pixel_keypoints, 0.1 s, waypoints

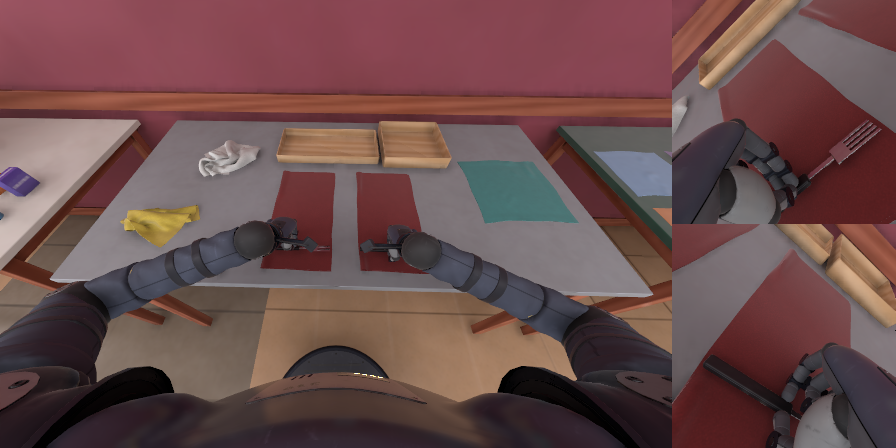R 159 80 659, 0 58 81, 7 -81 58, 3, tips 18 33 106, 19 59 107, 6 45 64, -10 42 57, -22 41 52. L -127 61 644, 0 58 81, -13 81 -58, 0, tips 14 -42 122, 20 -51 124, 4 -56 126, -12 -48 121, -27 -52 109. Base. Head 0 54. Camera 585, 0 -58 -81

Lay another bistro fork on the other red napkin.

R562504500553542504552536496t500502499i500496499m500500500r501499501l501499501 L448493500454535500456526500t503487495i500505497m501508496r500500500l500499500 B500500501
